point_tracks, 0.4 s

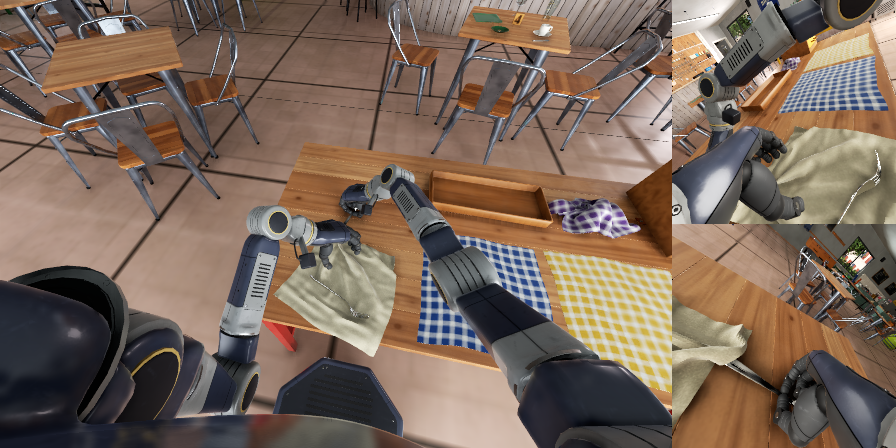R 54 -34 840, 0 58 81, -84 -45 32, 0, tips 18 37 106, 19 52 107, 6 43 69, -10 42 61, -22 40 56. L 17 86 648, 20 65 73, -86 48 -19, 65, tips 15 -7 125, 21 -87 126, 4 -87 126, -12 -87 122, -27 -88 110. Base. Head 12 54. Camera 660, 0 -58 -81
0: (352.9, 188.2, 0.742)
1: (353.5, 214.2, 0.837)
2: (348.4, 211.6, 0.843)
3: (0.018, 0.037, 0.106)
4: (0.019, 0.052, 0.107)
5: (0.006, 0.043, 0.069)
6: (-0.010, 0.042, 0.061)
7: (-0.022, 0.040, 0.056)
10: (331.5, 226.5, 0.560)
11: (327.3, 264.5, 0.640)
12: (355.3, 248.1, 0.656)
13: (0.015, -0.007, 0.125)
14: (0.021, -0.087, 0.126)
15: (0.004, -0.087, 0.126)
16: (-0.012, -0.087, 0.122)
17: (-0.027, -0.088, 0.110)
base: (0.000, 0.000, 0.000)
head: (0.201, 0.949)

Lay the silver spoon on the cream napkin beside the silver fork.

3: (0.018, 0.042, 0.104)
4: (0.020, 0.050, 0.106)
10: (325.5, 215.2, 0.565)
11: (318.4, 251.0, 0.651)
12: (346.8, 236.7, 0.667)
14: (0.021, -0.087, 0.125)
17: (-0.027, -0.089, 0.109)
head: (0.199, 0.949)
